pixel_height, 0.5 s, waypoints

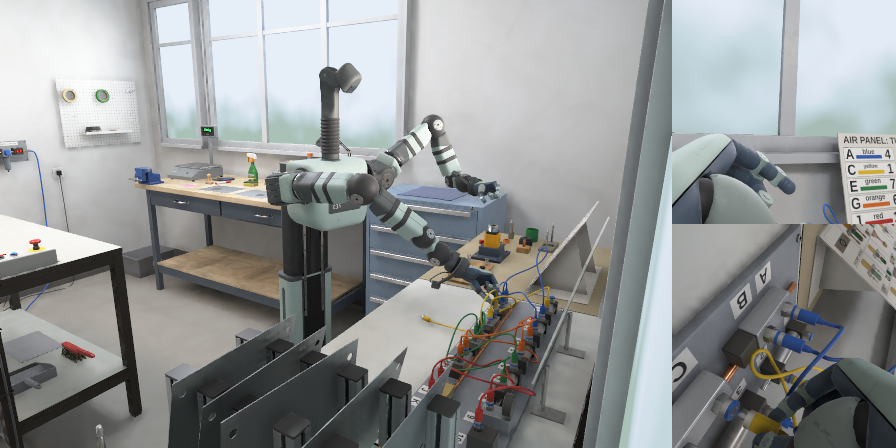R 446 545 1231, 40 60 -70, 86 4 52, 2, tips 14 29 105, 13 52 106, 5 37 57, -8 35 50. L 523 313 1558, -20 41 -89, -81 45 39, 16, tips 13 -19 104, 13 -59 105, 6 -37 62, -8 -34 55. Base. Camera 632, 0 25 97, 100 1 0

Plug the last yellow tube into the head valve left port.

R493302080501500499498t500505498i500494499m500500500r500501499 L489197319500500500501t500500500i500500500m500500500r500500500 B500500500
